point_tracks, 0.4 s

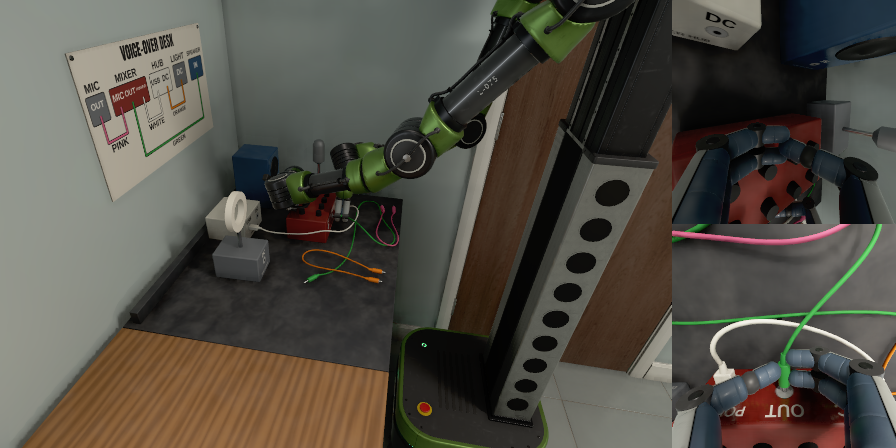R 18 -17 1233, -7 84 54, -10 54 -84, 5, tips 0 -11 128, 12 10 130, -12 11 131. L -125 -80 1214, -6 29 96, 26 -92 30, 0, tips 0 4 128, 12 -3 130, -12 -3 130. Base. Camera 688, 2 -84 -54
0: (344.1, 182.8, 1.168)
1: (341.1, 215.3, 1.244)
2: (340.4, 219.5, 1.223)
3: (0.000, -0.011, 0.128)
4: (0.012, 0.010, 0.130)
5: (-0.012, 0.011, 0.131)
10: (292.2, 181.3, 1.099)
11: (294.9, 193.7, 1.217)
12: (293.0, 199.6, 1.211)
13: (0.000, 0.004, 0.128)
14: (0.012, -0.003, 0.130)
15: (-0.012, -0.003, 0.130)
base: (0.000, 0.000, 0.000)

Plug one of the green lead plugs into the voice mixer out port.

0: (343.5, 182.8, 1.168)
1: (340.5, 215.7, 1.241)
2: (339.9, 219.1, 1.224)
3: (0.000, -0.007, 0.125)
4: (0.012, 0.007, 0.128)
5: (-0.012, 0.006, 0.128)
10: (291.9, 181.2, 1.100)
11: (294.5, 193.7, 1.217)
12: (292.6, 199.6, 1.211)
13: (0.000, 0.001, 0.127)
14: (0.012, -0.001, 0.129)
15: (-0.012, -0.001, 0.129)
